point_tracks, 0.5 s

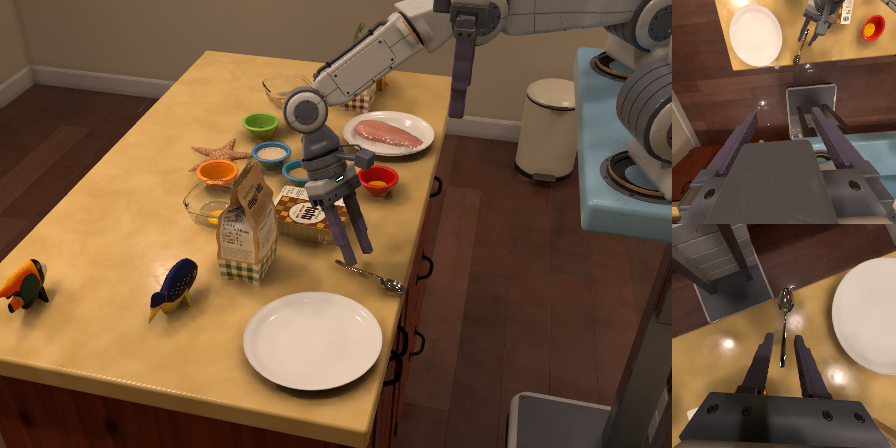R 35 45 1196, 34 90 28, -65 44 -62, 30. L 151 -161 899, -1 81 58, 23 -56 79, 80. Camera 776, 1 -81 -58
0: (331.5, 182.9, 1.162)
1: (366.5, 243.9, 1.212)
2: (346.9, 258.3, 1.181)
10: (471.4, -8.8, 0.829)
11: (463.6, 73.1, 0.938)
12: (455.4, 108.2, 0.859)

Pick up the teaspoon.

0: (331.6, 184.7, 1.165)
1: (365.0, 246.6, 1.212)
2: (347.7, 259.1, 1.185)
10: (471.6, -8.9, 0.829)
11: (463.8, 73.0, 0.938)
12: (455.6, 108.1, 0.859)
